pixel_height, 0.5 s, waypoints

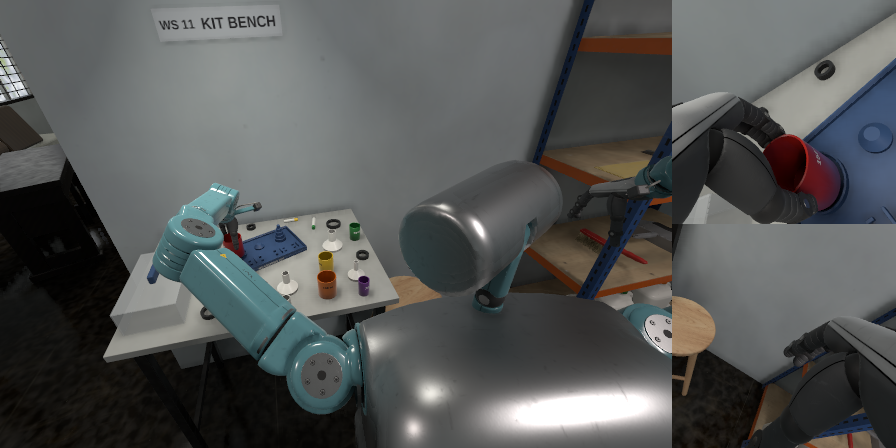R 570 393 573, 0 100 0, -7 0 100, 96, tips 15 -12 123, 21 106 124, 4 106 125. L -354 543 782, 0 100 -2, 56 -2 -83, 54, tips 15 -13 124, 21 -82 125, 5 -81 125. Base. Camera 616, -2 53 85, 100 4 0

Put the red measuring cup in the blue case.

R592225223 L232242064500500501485t501487499i499508499m500506499 B500500500
